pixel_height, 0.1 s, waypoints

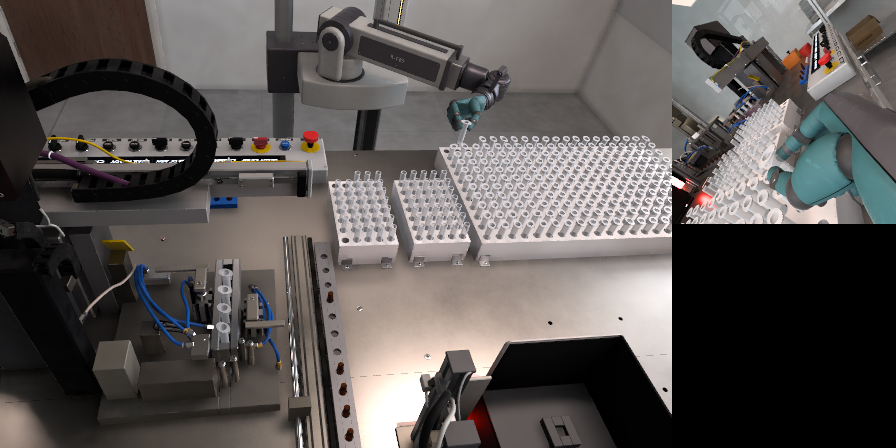R 392 686 1093, -5 14 -99, -100 4 6, 0, tips 15 39 121, 16 61 122, 7 32 70, -8 28 64, -17 31 56. Camera 822, 6 70 71, 100 -8 0

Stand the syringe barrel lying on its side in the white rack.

R465127132500500499501t502514494i501487496m500500500r500500499l500500501
